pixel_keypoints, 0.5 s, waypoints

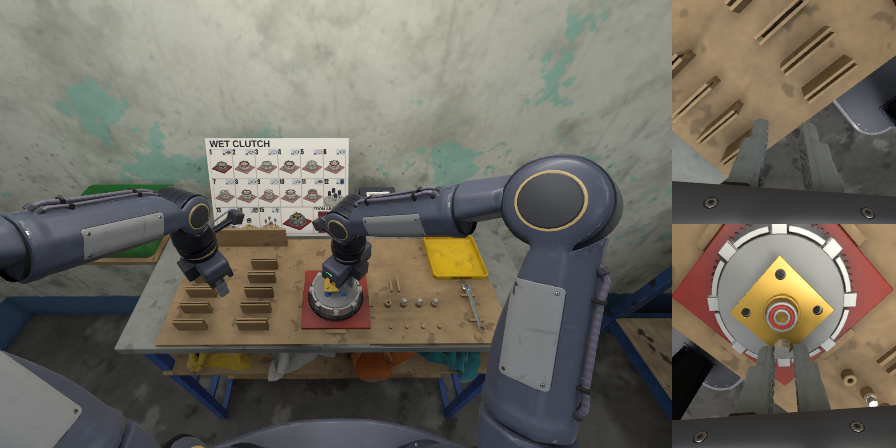R 24 144 708, 0 69 72, 66 -54 52, 14. L -252 133 649, 0 70 72, 71 51 -49, 24. Base. Camera 722, 0 -70 -72

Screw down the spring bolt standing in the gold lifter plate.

R512539507511592509509581503 L365538500388600500378582500 B500500500
